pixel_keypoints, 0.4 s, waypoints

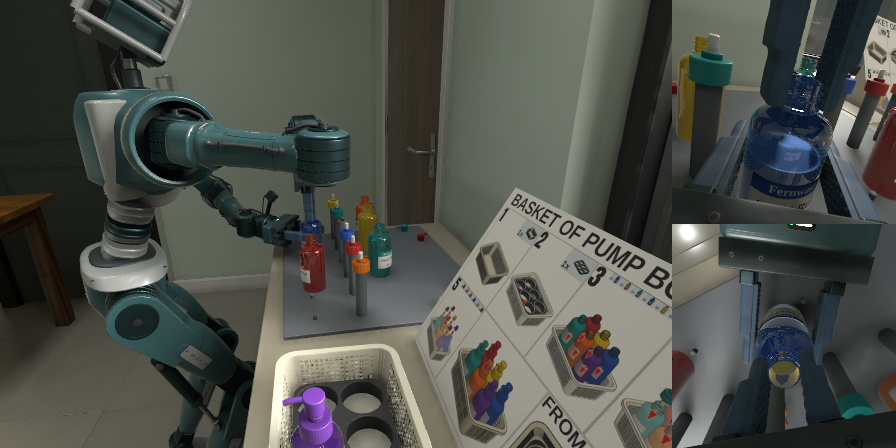R -65 -24 953, 4 94 34, 8 -35 93, 24. L -55 23 966, 91 11 -41, -42 33 -85, 53. Base. Camera 1241, -4 -94 -34

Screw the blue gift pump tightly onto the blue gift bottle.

R470413501471490488476479510 L438504500471519505483506496
